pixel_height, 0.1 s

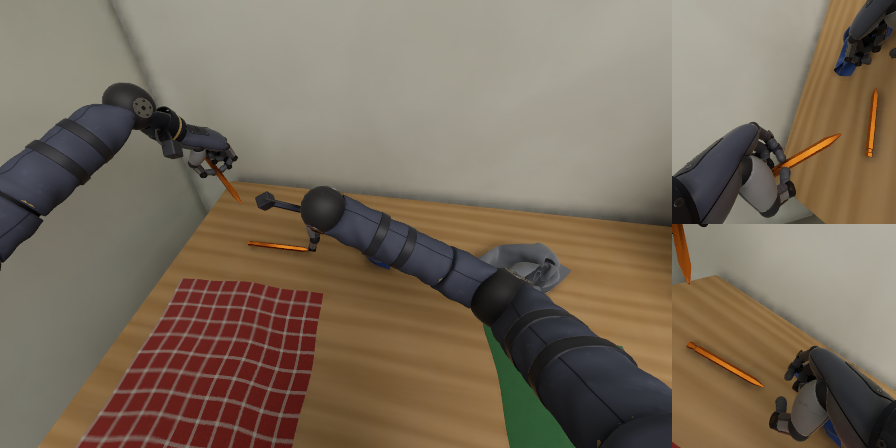R -48 481 431, -15 99 2, 14 0 99, 14, tips 17 27 106, 17 68 108, 7 44 75, -10 40 66, -21 39 59. L -282 381 551, -14 98 16, -76 0 -65, 1, tips 18 -34 106, 18 -57 108, 6 -43 68, -10 -41 60, -21 -40 55. Base. Head 0 45. Camera 558, 0 71 71, 100 0 0

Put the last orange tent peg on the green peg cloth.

R301238065501502503501t500500500i500500500m500500500l500500500 L204169190500492500499t500498499i500503499m500500500r500500500l500501500 B500500500
